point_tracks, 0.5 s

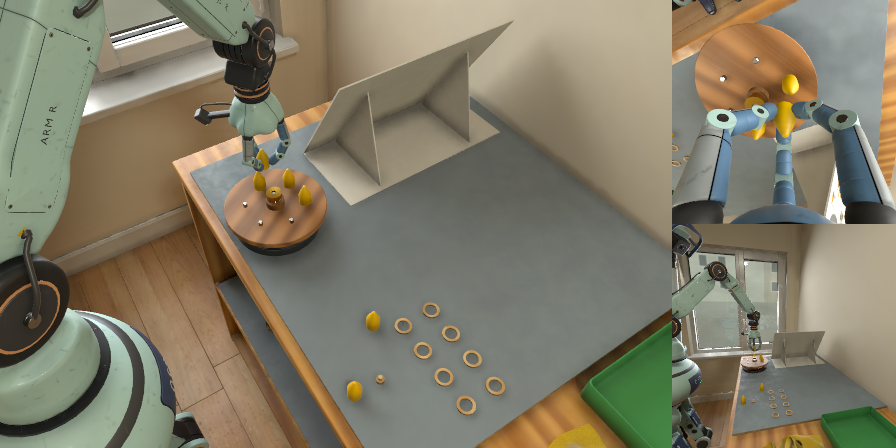R -137 -122 1025, 1 64 77, 34 -72 60, 17, tips 0 -16 145, 15 9 146, -14 8 146. Base. Camera 844, -1 -65 -76
0: (254.0, 106.7, 0.933)
1: (257.8, 164.7, 1.013)
2: (266.1, 151.8, 1.036)
3: (0.000, -0.016, 0.145)
4: (0.015, 0.009, 0.146)
5: (-0.014, 0.008, 0.146)
base: (0.000, 0.000, 0.000)

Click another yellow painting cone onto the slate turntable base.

0: (251.6, 159.0, 0.902)
1: (257.2, 212.0, 0.987)
2: (262.3, 203.4, 1.000)
3: (0.000, 0.005, 0.132)
4: (-0.014, -0.008, 0.125)
5: (0.016, -0.008, 0.124)
